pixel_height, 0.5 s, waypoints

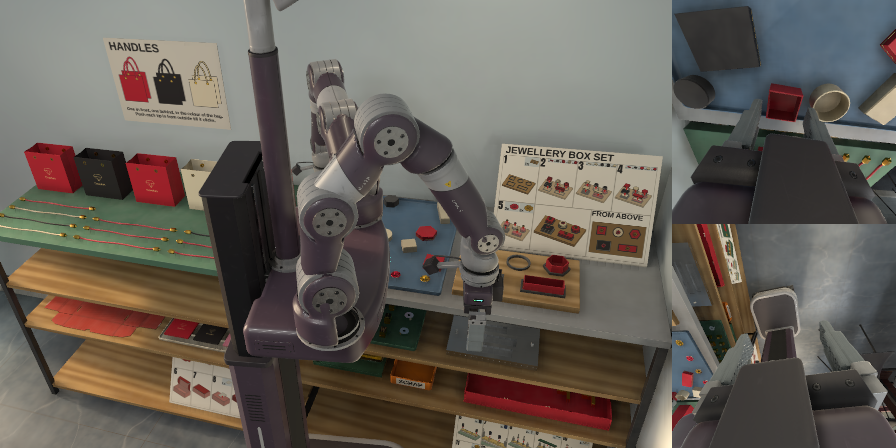R 219 871 893, 0 100 0, -15 0 -99, 94. L -87 1070 1647, 0 100 -1, -33 -1 -94, 59. Base. Camera 1122, -3 57 82, 100 6 0

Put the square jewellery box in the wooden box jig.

R473325251 L327206051500500500500 B500500500
